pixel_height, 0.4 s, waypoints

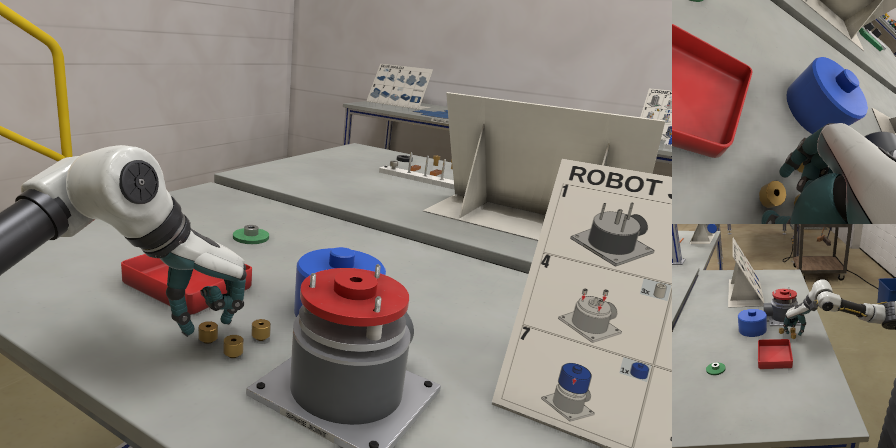R -137 355 608, 0 100 0, 79 0 62, 22, tips 15 21 124, 15 73 125, 6 43 74, -10 40 66, -22 39 60. Base. Camera 387, 3 33 94, 100 -8 0

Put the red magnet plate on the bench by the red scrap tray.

R225253125500500500501t500500500i500500500m500501500r500500500l500500500 B500500500
